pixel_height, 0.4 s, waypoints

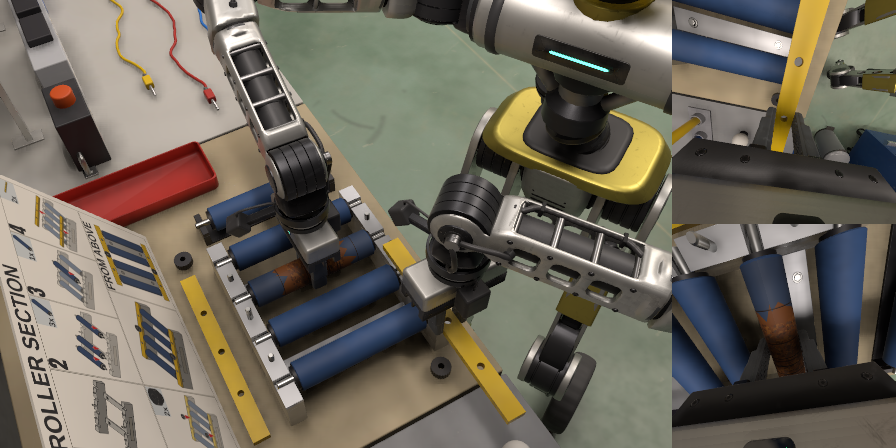R -76 786 525, 0 100 0, -46 0 89, 39. L 101 725 403, 0 100 0, 89 0 46, 24. Camera 842, -4 79 61, 100 5 0

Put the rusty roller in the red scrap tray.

R301239105500500500489 L447317118500500500490
